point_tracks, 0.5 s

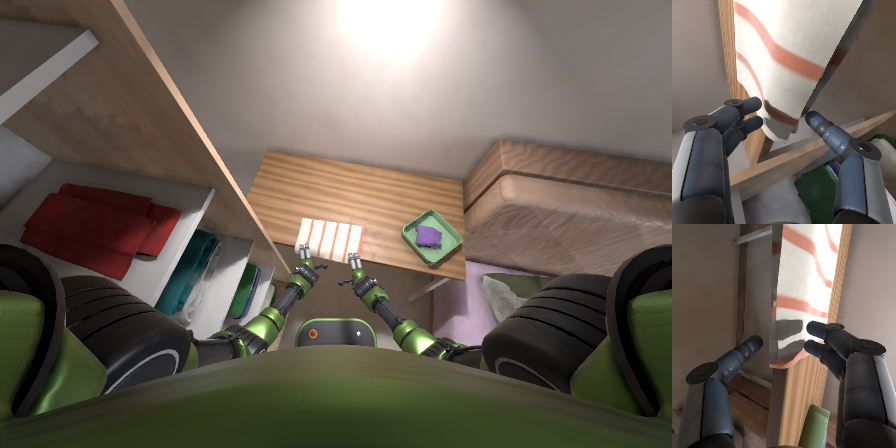R 75 165 1053, -16 -54 83, -9 -83 -56, 46, tips 0 -32 145, 12 33 147, -12 30 147. L -136 128 1074, -16 -54 83, 8 83 55, 47, tips 0 33 146, 12 -32 147, -12 -31 147. Base. Head 0 63. Camera 1792, 0 -45 -89
0: (358.5, 280.3, 0.954)
1: (352.3, 265.7, 1.071)
2: (351.6, 254.7, 1.034)
3: (0.000, -0.032, 0.145)
4: (0.012, 0.033, 0.147)
5: (-0.012, 0.030, 0.147)
10: (306.5, 270.0, 0.974)
11: (306.0, 257.0, 1.092)
12: (303.7, 245.6, 1.055)
13: (0.000, 0.033, 0.146)
14: (0.012, -0.032, 0.147)
15: (-0.012, -0.031, 0.147)
base: (0.000, 0.000, 0.000)
head: (0.000, 1.100)

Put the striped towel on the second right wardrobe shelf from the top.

0: (357.9, 279.7, 0.947)
1: (351.7, 262.9, 1.058)
2: (351.2, 255.3, 1.031)
3: (0.000, -0.020, 0.145)
4: (0.012, 0.019, 0.147)
5: (-0.012, 0.021, 0.147)
10: (305.5, 268.9, 0.970)
11: (304.7, 253.7, 1.081)
12: (303.0, 245.6, 1.053)
13: (0.000, 0.024, 0.146)
14: (0.012, -0.023, 0.147)
15: (-0.012, -0.021, 0.147)
